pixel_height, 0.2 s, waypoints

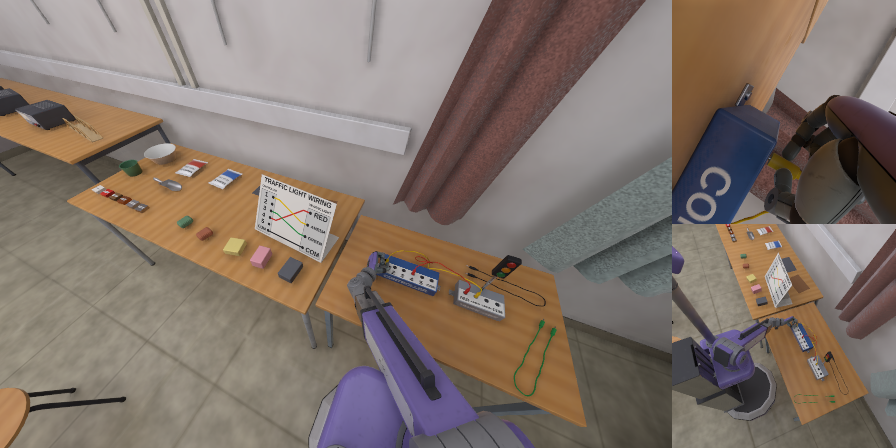R 237 861 536, 93 24 26, -27 1 96, 0, tips 17 35 104, 19 60 104, 7 33 71, -8 28 66, -17 31 58. Base. Head 23 49. Camera 926, 0 75 66, 100 0 0

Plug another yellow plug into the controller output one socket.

R389260070500500500501t500494500i499505501m500500500r500500500l500500501 B500500500 E500500
